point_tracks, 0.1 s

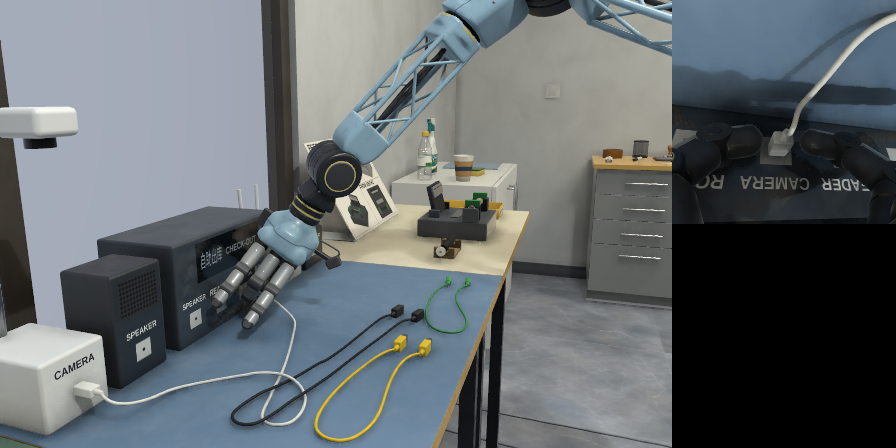R -152 131 1059, -53 82 22, -16 16 -97, 30, tips 0 -30 158, 30 122 160, 0 24 160, -30 123 158. Camera 382, -1 -98 -21
0: (285.7, 241.4, 1.032)
1: (255.9, 290.8, 1.084)
2: (247.7, 298.5, 1.035)
3: (0.000, -0.030, 0.158)
4: (0.030, 0.122, 0.160)
5: (0.000, 0.024, 0.160)
6: (-0.030, 0.123, 0.158)

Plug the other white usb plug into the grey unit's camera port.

0: (291.0, 239.9, 1.028)
1: (260.8, 289.8, 1.078)
2: (252.9, 297.3, 1.030)
3: (0.000, -0.028, 0.158)
4: (0.030, 0.125, 0.157)
5: (0.000, 0.023, 0.159)
6: (-0.030, 0.125, 0.157)
